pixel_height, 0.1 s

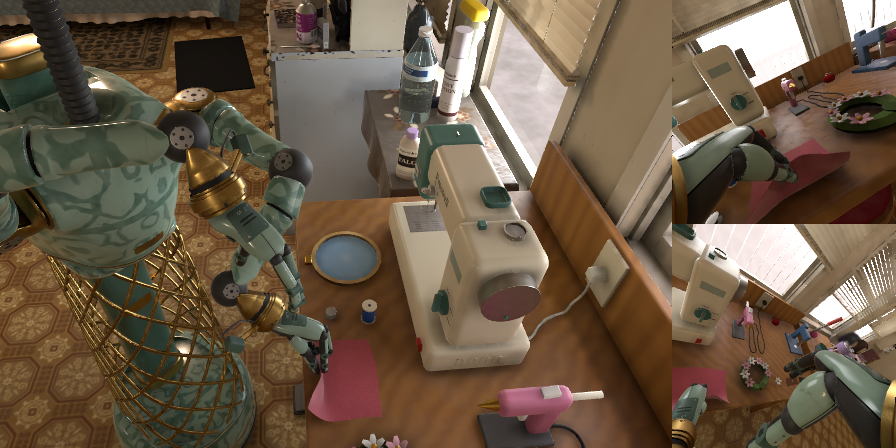R -75 494 400, 0 100 0, 77 0 -64, 81, tips 13 -10 103, 18 89 104, 3 90 105. L -14 759 430, 25 90 -35, -97 22 -15, 0, tips 12 -36 105, 13 -47 107, 5 -38 57. Camera 808, 1 70 71, 100 -2 0

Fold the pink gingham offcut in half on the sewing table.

R267278314500500500500 L325364053496499517501t501483494i502516494m500500498
